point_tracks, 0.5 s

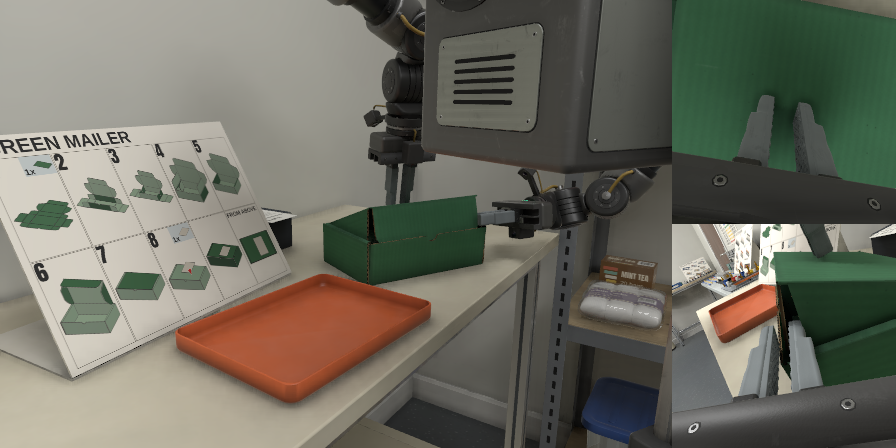R 265 -9 970, -91 10 -40, -41 -8 91, 11. L 112 -45 961, -5 93 36, 91 -11 39, 18. Base. Camera 308, -1 -97 -23
0: (529.8, 212.1, 1.018)
1: (485.1, 218.7, 0.956)
2: (474.2, 217.5, 0.984)
10: (403.0, 132.6, 0.917)
11: (405.9, 197.3, 0.968)
12: (387.7, 199.2, 0.953)
base: (0.000, 0.000, 0.000)

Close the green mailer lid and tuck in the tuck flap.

0: (552.6, 198.9, 1.035)
1: (510.0, 204.6, 0.973)
2: (498.6, 204.3, 1.001)
10: (404.3, 141.4, 0.918)
11: (406.9, 205.7, 0.969)
12: (388.8, 207.7, 0.954)
base: (0.000, 0.000, -0.001)
